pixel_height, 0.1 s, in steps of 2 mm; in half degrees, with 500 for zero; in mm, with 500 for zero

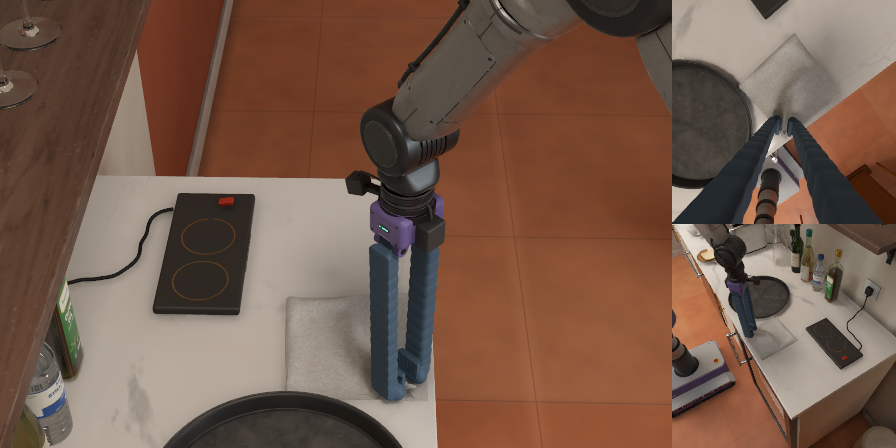R 78 1147 998, 1 100 -1, 73 0 68, 17. Camera 2085, -1 66 75, 100 1 0

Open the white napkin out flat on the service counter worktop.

R400371469500500500498
